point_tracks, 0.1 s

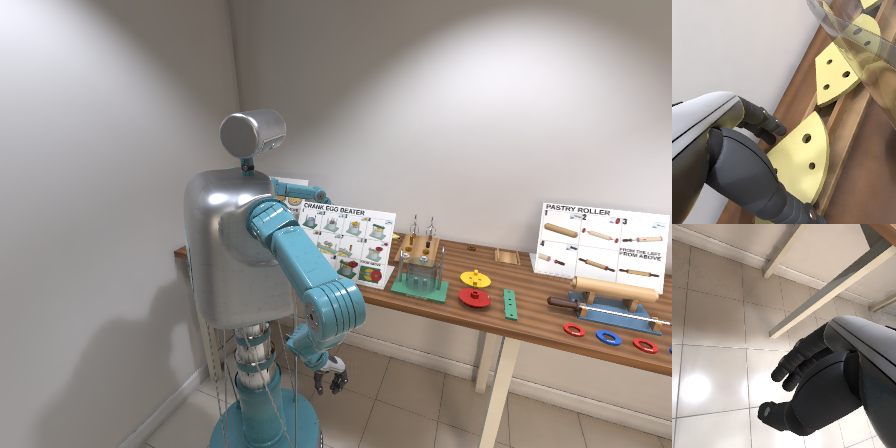R -25 471 944, -15 94 30, 88 -1 48, 24, tips 15 27 125, 21 67 126, 4 67 125. L 4 9 1801, 1 93 38, -82 22 -52, 92, tips 15 7 124, 21 -100 125, 4 -100 125. Base. Camera 1585, -1 -92 -38
0: (332.2, 353.1, 0.908)
1: (319.2, 389.6, 0.934)
2: (332.9, 385.7, 0.955)
3: (0.015, 0.027, 0.125)
4: (0.021, 0.067, 0.126)
5: (0.004, 0.067, 0.125)
10: (335.5, 203.8, 1.756)
11: (327.2, 227.0, 1.772)
12: (344.1, 222.4, 1.830)
13: (0.015, 0.007, 0.124)
14: (0.021, -0.100, 0.125)
15: (0.004, -0.100, 0.125)
base: (0.000, 0.000, 0.000)

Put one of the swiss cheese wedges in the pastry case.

0: (332.2, 353.1, 0.908)
1: (319.2, 389.7, 0.934)
2: (332.9, 385.7, 0.955)
3: (0.015, 0.028, 0.124)
5: (0.004, 0.066, 0.125)
10: (335.5, 203.7, 1.756)
11: (327.6, 226.8, 1.773)
12: (343.7, 222.4, 1.829)
13: (0.015, 0.002, 0.124)
14: (0.021, -0.095, 0.125)
15: (0.004, -0.094, 0.125)
